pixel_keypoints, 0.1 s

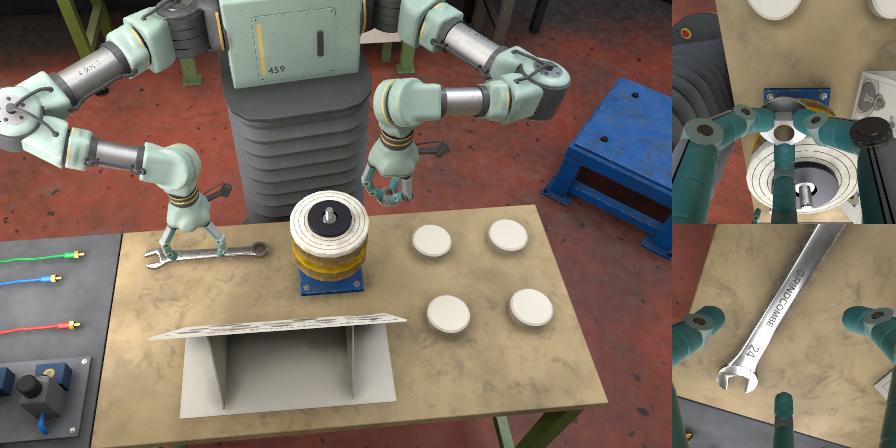R -304 40 1296, -1 62 78, 9 78 -62, 100, tips 0 -58 147, 50 29 146, -50 29 146. L 107 -64 1183, -1 59 80, 57 67 -49, 17, tips 0 16 145, 14 -8 145, -16 -9 145. Base. Camera 1936, 0 -59 -80

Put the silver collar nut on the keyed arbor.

R351473500363492502360561498t500500500i501500500m500500500 L535372460537440468526433458t500479487i472515479m528515480
